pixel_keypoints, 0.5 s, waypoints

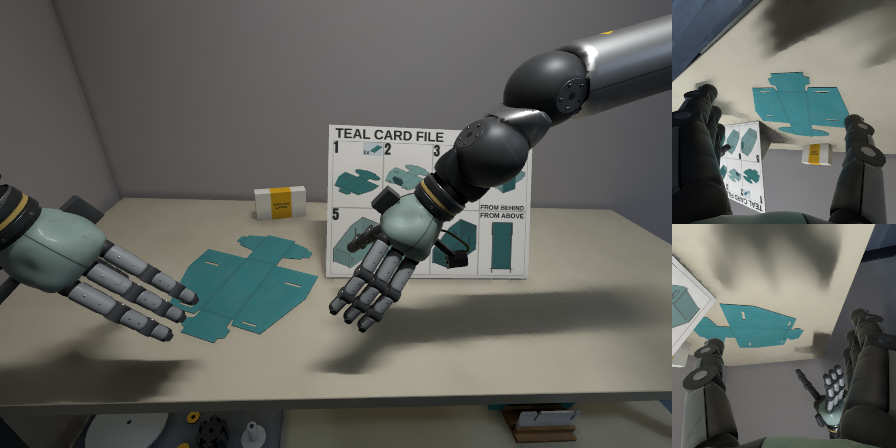R 27 73 447, -62 65 44, -7 51 -86, 126, tips 0 -75 145, 23 74 147, 0 74 147, -23 74 147. L -249 89 394, 35 58 73, -82 -19 55, 126, tips 0 76 145, 23 -74 147, 0 -74 147, -23 -74 147. Base. Camera 409, 6 -86 -52

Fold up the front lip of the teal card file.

R577492501518530501517629501t500500500r500500500 L344499762395548690405631631 B500500500
